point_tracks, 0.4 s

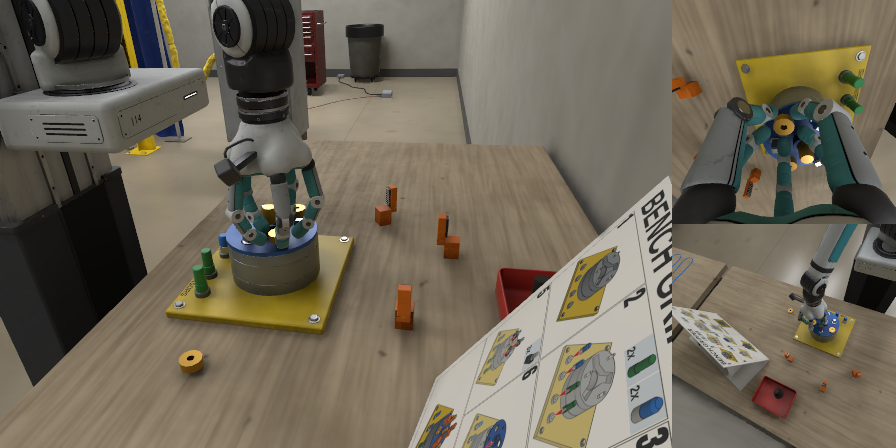R -78 6 610, 4 88 47, -32 -43 84, 35, tips 0 -26 147, 24 -8 147, 15 21 147, -15 21 147, -25 -8 147. Base. Camera 392, -4 -89 -46
0: (266.5, 140.3, 0.554)
1: (281.0, 237.0, 0.587)
2: (272.3, 218.6, 0.633)
3: (0.000, -0.026, 0.147)
4: (0.024, -0.008, 0.147)
5: (0.015, 0.021, 0.147)
6: (-0.015, 0.021, 0.147)
7: (-0.025, -0.008, 0.147)
base: (0.000, 0.000, 0.000)

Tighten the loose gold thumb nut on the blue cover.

0: (265.8, 128.0, 0.549)
1: (280.0, 226.5, 0.580)
2: (271.3, 209.1, 0.627)
